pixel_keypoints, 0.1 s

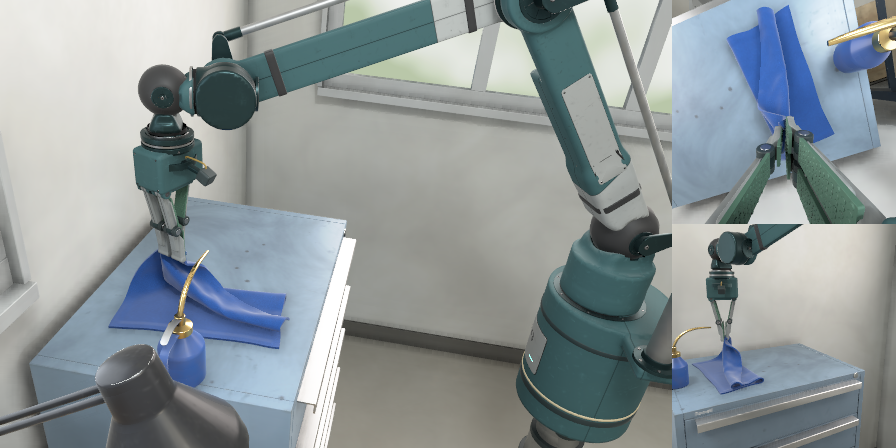R -310 42 1087, -8 87 48, -49 39 -78, 4. Camera 718, 9 -87 -48

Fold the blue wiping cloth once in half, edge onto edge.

R331450492339532490331537495
